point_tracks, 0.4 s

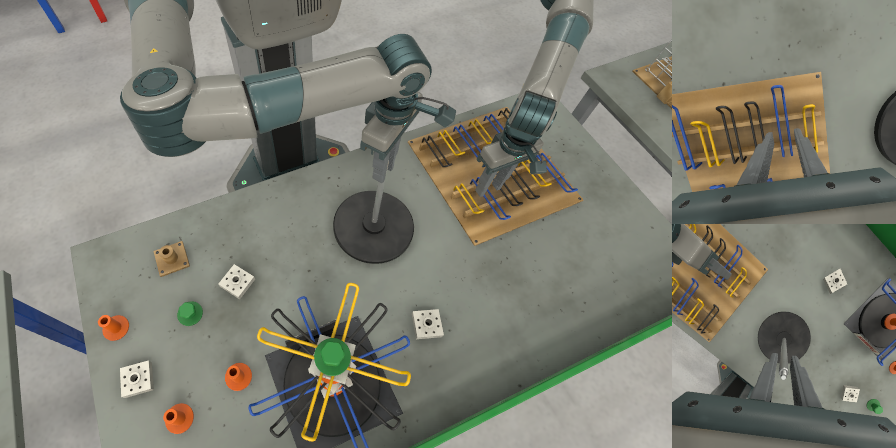R 95 -108 860, 0 47 88, -55 74 -40, 24. L 380 -92 1068, -1 47 88, -92 35 -20, 38. Base. Camera 944, 1 -47 -88
0: (389.4, 128.7, 0.754)
1: (387.9, 161.3, 0.869)
2: (376.9, 176.2, 0.851)
10: (505.6, 156.7, 0.962)
11: (478.2, 189.9, 1.062)
12: (497.9, 182.3, 1.074)
base: (0.000, 0.000, 0.000)

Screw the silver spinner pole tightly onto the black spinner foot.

0: (390.0, 129.1, 0.755)
1: (384.3, 165.2, 0.865)
2: (381.0, 172.8, 0.856)
10: (505.6, 156.8, 0.962)
11: (478.2, 190.0, 1.062)
12: (497.9, 182.4, 1.074)
